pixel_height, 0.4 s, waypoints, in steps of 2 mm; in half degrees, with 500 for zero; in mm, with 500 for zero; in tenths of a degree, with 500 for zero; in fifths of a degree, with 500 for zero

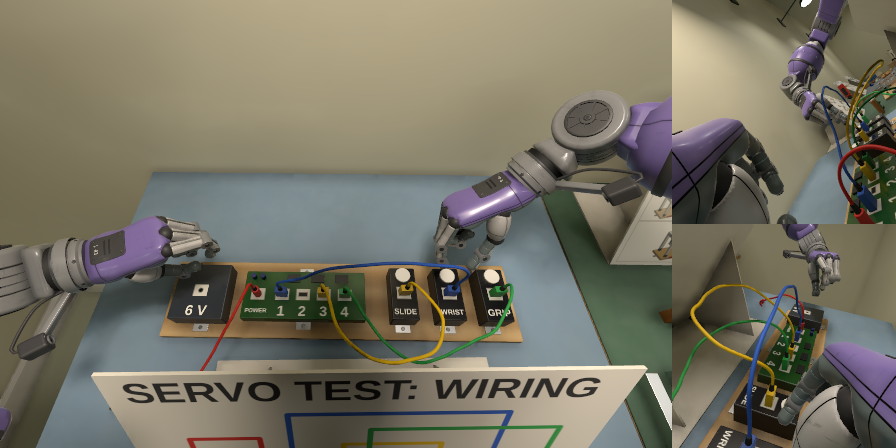R 182 415 186, -4 91 -41, -100 -3 3, 14, tips 16 27 124, 15 68 125, 6 44 74, -10 40 66. L -184 406 186, 58 76 28, -73 64 -24, 10, tips 18 -29 107, 18 -65 108, 6 -44 74, -10 -40 66. Base. Head 0 59. Camera 1340, 0 86 52, 100 0 0

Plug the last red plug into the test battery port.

R458261462500500500501t501500500i500500500m500500500r500500500 L154258473511546519501t500500500i500500500m500500499r500500499 B500500500
